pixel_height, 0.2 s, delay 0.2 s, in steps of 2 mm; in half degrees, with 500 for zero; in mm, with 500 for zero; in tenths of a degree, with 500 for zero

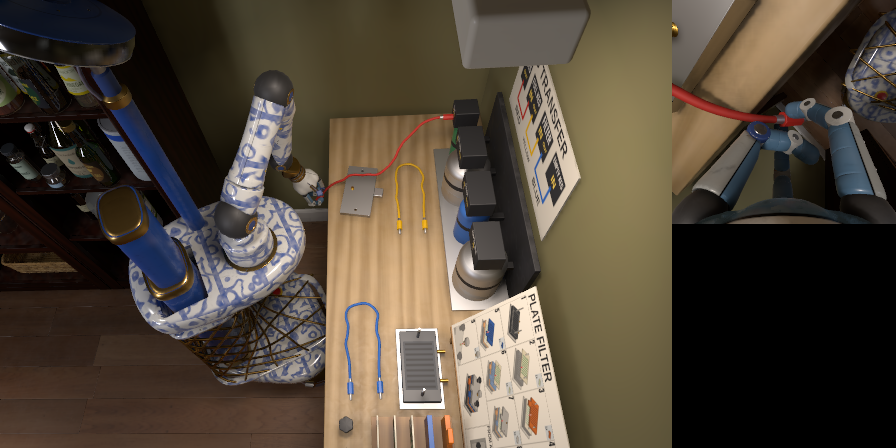R -157 1423 941, 40 91 4, -90 40 -19, 22, tips 0 28 102, 13 3 142, -14 4 142. Base. Camera 2154, -6 86 50, 100 7 0

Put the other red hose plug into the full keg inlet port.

R321194369500498503486t500500499i488500495m514499494 B500500500
